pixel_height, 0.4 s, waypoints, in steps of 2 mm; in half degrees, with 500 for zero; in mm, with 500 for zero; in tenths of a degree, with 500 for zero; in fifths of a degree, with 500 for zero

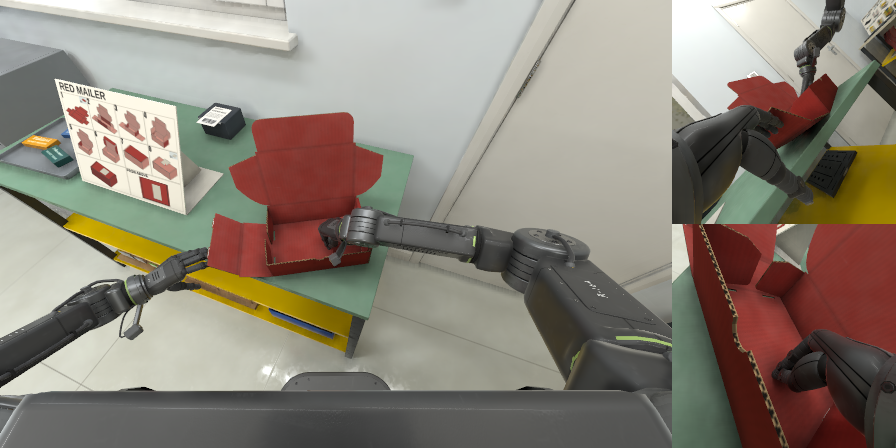R -15 588 349, 0 100 0, -67 0 74, 0, tips 12 42 102, 18 38 104, 6 41 104, -11 42 102, -23 44 92. L -317 570 257, 53 74 41, -63 67 -40, 81, tips 12 10 103, 18 -89 104, 3 -89 106, -11 -90 102, -24 -88 86. Base. Head 0 54. Camera 1362, 0 81 58, 100 0 0

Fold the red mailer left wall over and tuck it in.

R330246383499500500500t505527482i498484491m498491495r500501500l500500500 L208260415496513516500t500500500i499499500m500498499r500500500l500500500 E500500
